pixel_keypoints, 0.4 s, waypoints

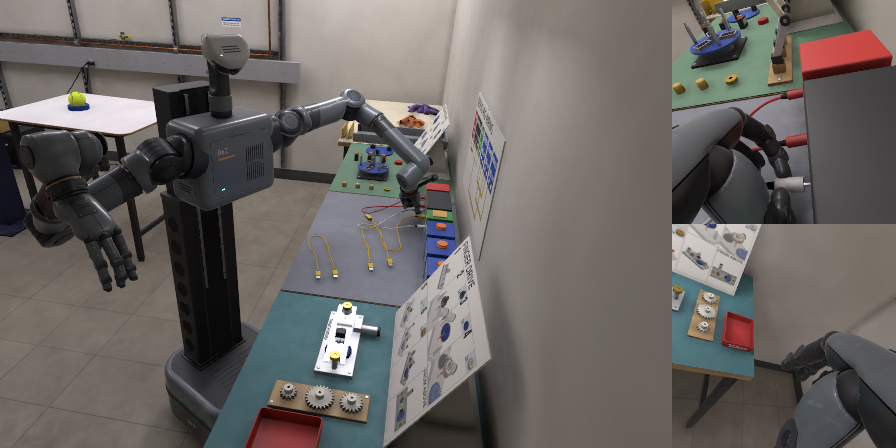R -419 75 842, -4 89 46, 78 32 -54, 96, tips 17 -13 122, 29 106 123, 6 107 125, -18 107 121. L 310 -46 1747, 32 84 43, 18 39 -90, 0, tips 15 -34 107, 25 -55 108, 6 -45 63, -14 -43 56. Base. Camera 789, 4 -89 -46

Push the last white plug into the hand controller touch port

R261471500 L574441497583483498581480498t505484492i499515490m500500500r500501501 B500500500
